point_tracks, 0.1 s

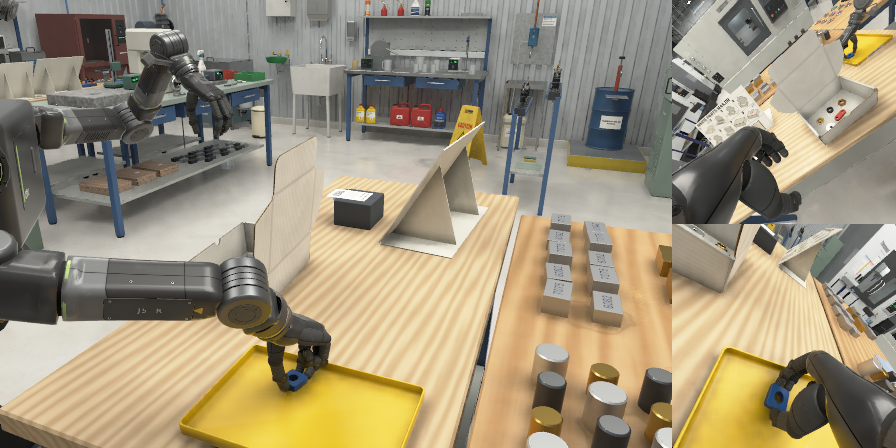R -64 237 823, -1 93 36, 65 -27 71, 29, tips 14 24 124, 24 67 126, 7 68 125, -10 40 62, -21 40 56. L -321 -235 1310, -1 93 36, -92 -15 37, 50, tips 14 -14 124, 21 -79 125, 4 -79 125, -12 -80 121, -27 -82 109. Base. Camera 538, 1 -93 -36
0: (292.5, 307.4, 0.780)
1: (282.8, 382.0, 0.806)
2: (304.8, 367.2, 0.841)
3: (0.014, 0.024, 0.124)
4: (0.024, 0.067, 0.126)
5: (0.007, 0.068, 0.125)
6: (-0.010, 0.040, 0.062)
7: (-0.021, 0.040, 0.056)
10: (202.2, 79.1, 1.266)
11: (194.7, 127.6, 1.323)
12: (217.9, 130.0, 1.297)
13: (0.014, -0.014, 0.124)
14: (0.021, -0.079, 0.125)
15: (0.004, -0.079, 0.125)
16: (-0.012, -0.080, 0.121)
17: (-0.027, -0.082, 0.109)
base: (0.000, 0.000, 0.000)

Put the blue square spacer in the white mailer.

0: (291.0, 292.0, 0.772)
1: (284.7, 365.6, 0.803)
2: (300.3, 355.5, 0.828)
3: (0.017, 0.041, 0.121)
4: (0.023, 0.058, 0.123)
5: (0.006, 0.062, 0.123)
6: (-0.010, 0.040, 0.059)
7: (-0.021, 0.040, 0.055)
10: (202.2, 79.1, 1.266)
11: (194.7, 127.6, 1.323)
12: (218.0, 130.0, 1.297)
13: (0.015, -0.014, 0.124)
